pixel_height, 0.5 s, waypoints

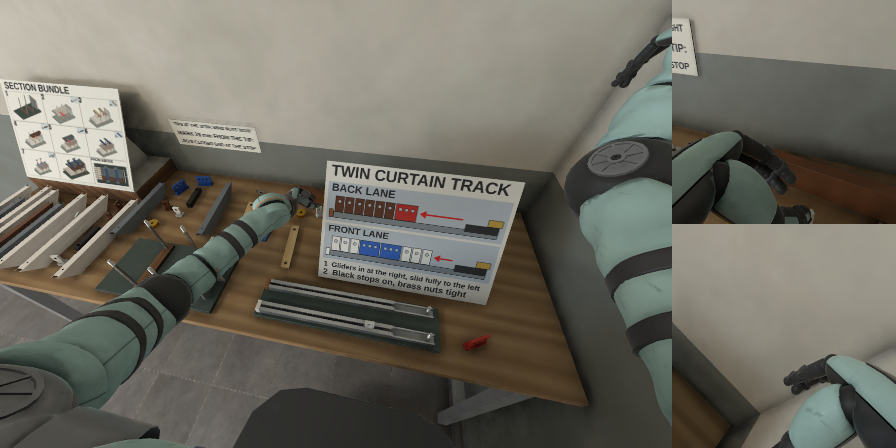R 477 182 438, 0 100 0, 20 0 98, 81, tips 13 -10 103, 18 89 104, 3 89 105. L -73 565 592, 68 67 31, 42 0 -91, 22, tips 13 -22 104, 17 -56 105, 3 -57 105. Base. Head 12 46. Camera 624, -1 75 66, 100 1 0

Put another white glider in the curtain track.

R636092441 L318208032500499500501t500500500i500501500m500501500 E501500
